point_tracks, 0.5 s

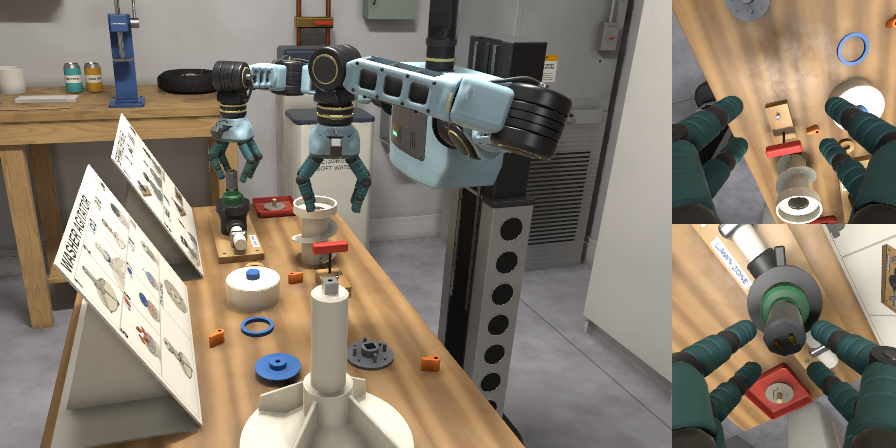R -233 -118 1409, -2 93 36, -95 -13 28, 39, tips 19 -28 131, 19 27 131, -19 27 131, -19 -27 131. L -5 -39 1024, -2 93 37, -100 -1 -3, 59, tips 19 38 131, 19 -38 131, -19 -38 131, -19 38 131. Base. Camera 568, 2 -93 -37
0: (232.7, 121.0, 1.365)
1: (246.3, 173.7, 1.401)
2: (223.4, 170.9, 1.417)
3: (0.019, -0.028, 0.131)
4: (0.019, 0.027, 0.131)
5: (-0.019, 0.027, 0.131)
6: (-0.019, -0.027, 0.131)
10: (333.7, 129.7, 0.979)
11: (308.8, 199.4, 1.023)
12: (355.6, 200.0, 1.025)
13: (0.019, 0.038, 0.131)
14: (0.019, -0.038, 0.131)
15: (-0.019, -0.038, 0.131)
16: (-0.019, 0.038, 0.131)
base: (0.000, 0.000, 0.000)

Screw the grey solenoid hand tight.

0: (225.2, 121.1, 1.361)
1: (238.9, 170.6, 1.421)
2: (215.7, 174.2, 1.390)
3: (0.019, -0.027, 0.131)
5: (-0.019, 0.026, 0.131)
6: (-0.019, -0.026, 0.131)
10: (333.6, 129.8, 0.979)
11: (308.7, 199.5, 1.023)
12: (355.8, 200.1, 1.025)
13: (0.019, 0.037, 0.131)
14: (0.019, -0.037, 0.131)
15: (-0.019, -0.037, 0.131)
16: (-0.019, 0.037, 0.131)
